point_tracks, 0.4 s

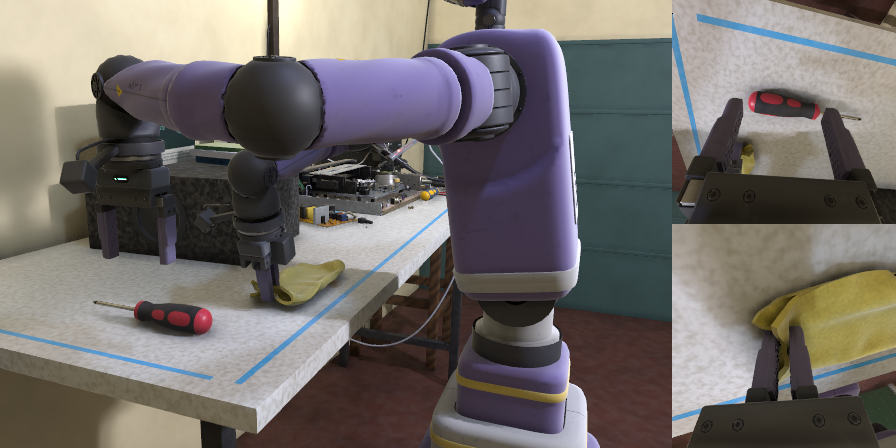R -94 94 844, 8 90 44, 36 -43 82, 8. L -221 29 660, 0 98 22, -95 -7 30, 64. Camera 298, 0 -98 -22
0: (257.5, 212.7, 0.792)
1: (264.8, 293.9, 0.832)
2: (273.8, 283.5, 0.855)
10: (129.4, 140.9, 0.634)
11: (106.1, 245.8, 0.673)
12: (170.0, 252.1, 0.647)

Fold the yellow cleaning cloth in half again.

0: (260.6, 200.2, 0.796)
1: (266.1, 282.9, 0.832)
2: (274.9, 273.7, 0.856)
10: (129.6, 140.7, 0.634)
11: (106.1, 245.7, 0.673)
12: (170.1, 251.9, 0.648)
